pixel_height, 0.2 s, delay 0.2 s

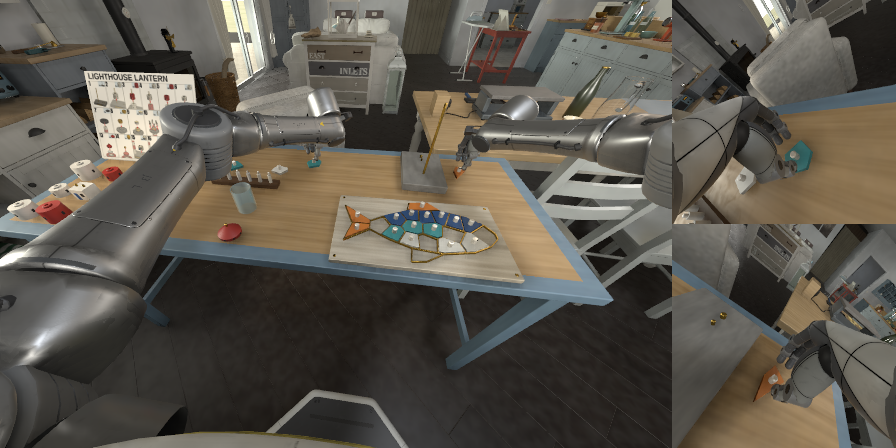R 442 408 700, 1 100 7, 17 -7 98, 34, tips 14 26 134, 26 76 135, 6 76 135, -11 44 71. L -83 408 763, -4 100 6, 50 7 -86, 35, tips 14 -25 134, 26 -76 135, 7 -76 135, -11 -43 71. Base. Head 7 45. Camera 441, 0 72 70, 100 0 0

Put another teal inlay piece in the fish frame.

R462161033500500500501t500500500i500500500m500499500r500500500 L313152032500500500501t500500500i500500500m500500500r500500499 B500500500
